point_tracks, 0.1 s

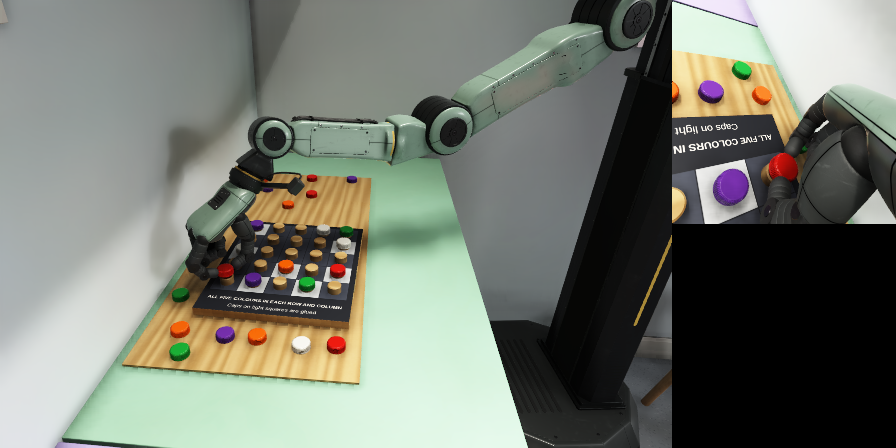R -205 90 838, -1 88 48, -79 29 -54, 13, tips 23 33 129, 23 78 130, 8 53 80, -13 50 71. Base. Camera 527, 1 -88 -48
0: (216.2, 214.2, 0.780)
1: (231.7, 268.8, 0.847)
2: (215.1, 275.0, 0.829)
3: (0.023, 0.033, 0.129)
4: (0.023, 0.078, 0.130)
5: (0.008, 0.053, 0.080)
6: (-0.013, 0.050, 0.071)
base: (0.000, 0.000, 0.000)

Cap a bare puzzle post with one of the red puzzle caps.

0: (216.6, 217.4, 0.783)
1: (231.3, 271.8, 0.849)
2: (216.1, 277.5, 0.833)
3: (0.023, 0.035, 0.128)
4: (0.024, 0.076, 0.129)
